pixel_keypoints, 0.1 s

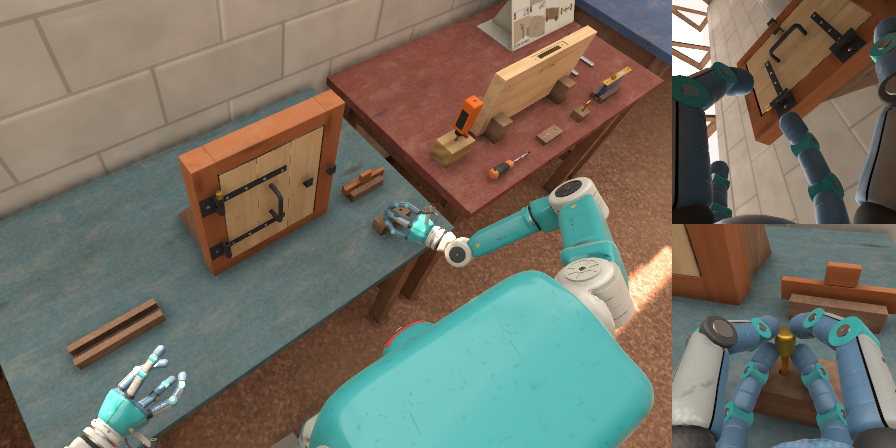R 147 -31 1246, -79 -48 38, 43 0 90, 16, tips 0 -13 123, 14 0 123, 0 16 123, -14 0 124. L -311 262 841, 52 -63 58, -15 60 78, 126, tips 0 74 123, 35 0 123, 0 -75 123, -5 0 122. Camera 1078, 11 -55 -83

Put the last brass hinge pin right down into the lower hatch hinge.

R592512496552479502555480491t500505499i492500496m500493496r508500496 L278798500t500501500i500500500m500501500r500500500
